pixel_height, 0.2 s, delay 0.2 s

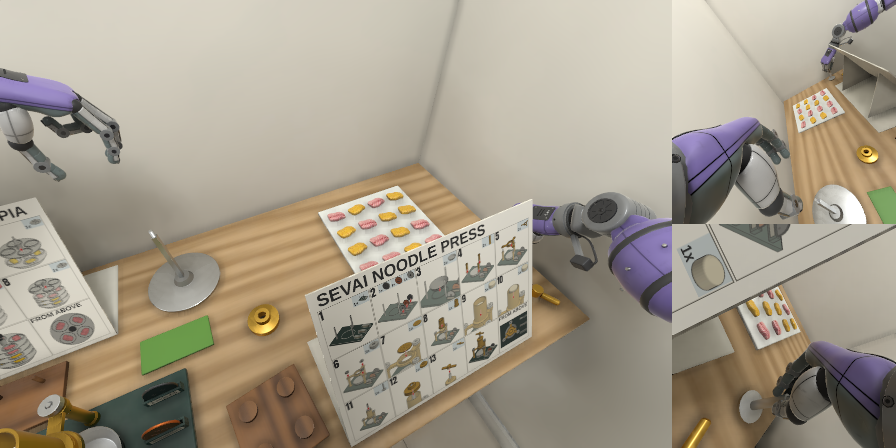R 411 540 439, 24 94 25, -73 0 68, 6, tips 15 35 125, 24 55 126, 7 58 126, -10 41 59. L -356 257 350, 0 100 0, -77 0 -64, 52, tips 15 -13 125, 24 -80 125, 6 -80 125, -10 -40 66. Base. Head 0 48. Camera 621, 0 74 67, 100 0 0

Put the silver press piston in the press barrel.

R513237084500500500494t501511496i499496499m499494498r500502497 L083160364500500500499t500500500i500501500m500500500r500500500 B500500500 E500500
